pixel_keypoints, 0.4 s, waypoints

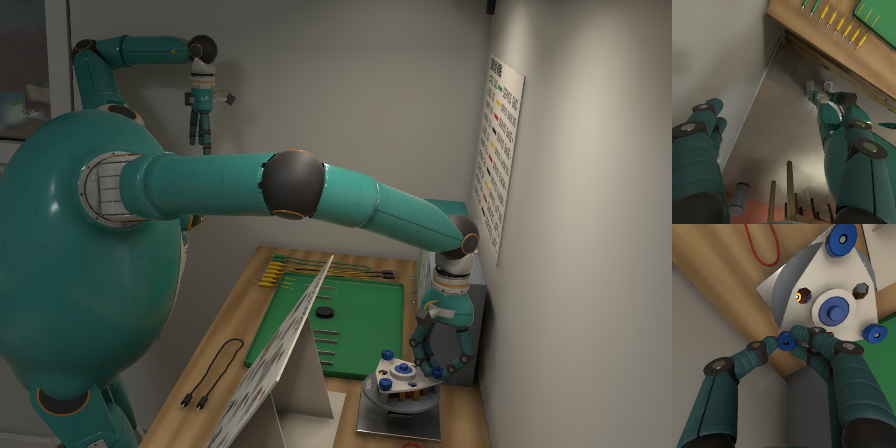R 174 243 1195, -7 95 31, -79 -24 56, 12, tips 0 -15 144, 12 15 146, -12 14 146. L -336 -196 1788, -7 95 31, 34 32 -89, 126, tips 0 75 145, 12 -74 147, -12 -74 147. Base. Camera 691, 7 -95 -31

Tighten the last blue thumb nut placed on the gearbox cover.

R609618498602719498600710499t500508497i500493498m500494498 L366311500 B500500500
